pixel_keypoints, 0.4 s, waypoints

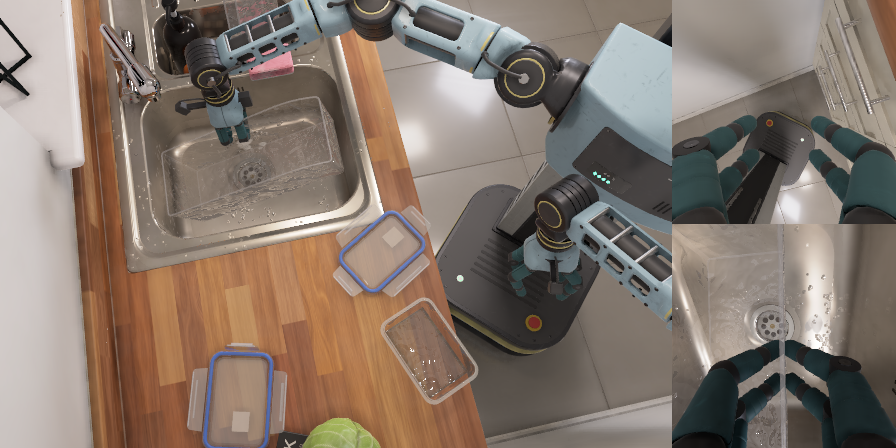R -205 -187 1233, 9 41 91, -13 -90 42, 0, tips 18 -6 130, 19 6 130, -19 7 130, -19 -6 130. L 359 104 1039, 11 61 79, -98 -8 19, 49, tips 19 32 130, 19 -33 131, -19 -33 131, -19 33 131. Camera 1972, 0 -32 -95

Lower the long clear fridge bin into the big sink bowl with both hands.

R401321523403380519403368519t500522487i500468476m500466474r500533475 L715528499680584500724590500t500500500i500500500m500500500r500500500
